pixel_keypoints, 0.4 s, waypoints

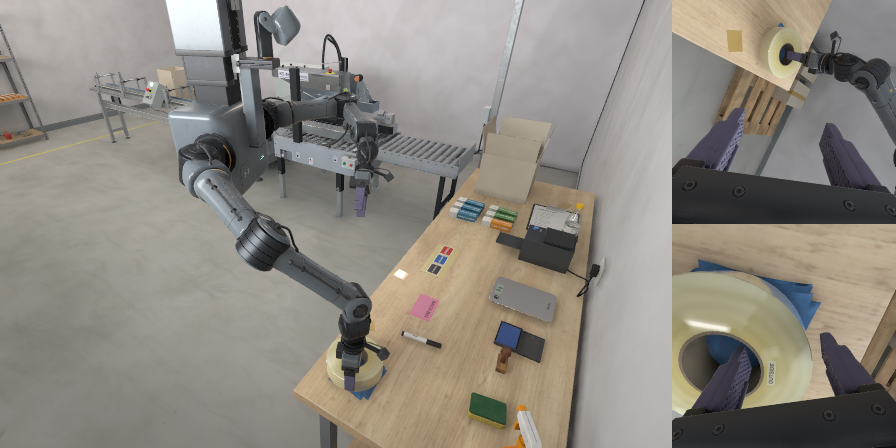R 47 443 1085, 0 85 53, -20 52 -83, 74. L 80 -47 1241, -14 97 -21, -14 -23 -96, 80. Base. Camera 1898, 0 -85 -53

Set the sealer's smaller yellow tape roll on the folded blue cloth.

R519675474522700471512735480 L527428500 B500500500
